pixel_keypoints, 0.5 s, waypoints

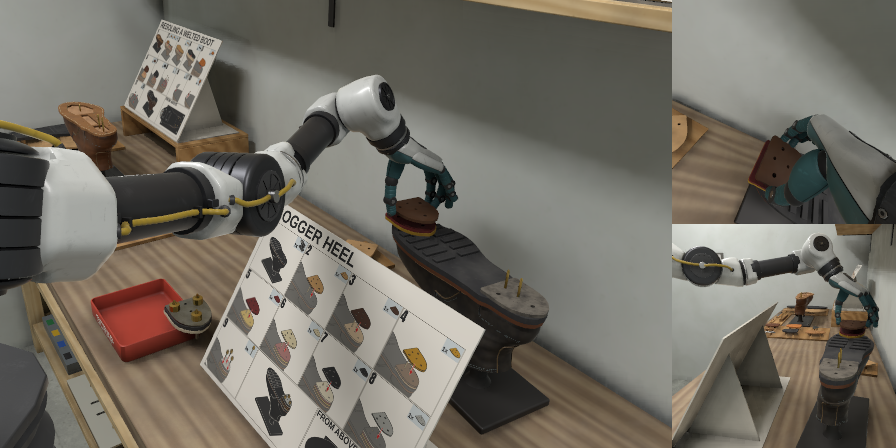R 132 -36 1068, -1 89 45, 89 -19 40, 66, tips 13 6 125, 21 86 126, 4 87 125, -12 107 122, -28 104 102. Base. Camera 658, 4 -90 -44

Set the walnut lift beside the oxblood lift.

R578378503556480506590470500t500511500i500495500m500495499l500500500 B500500500
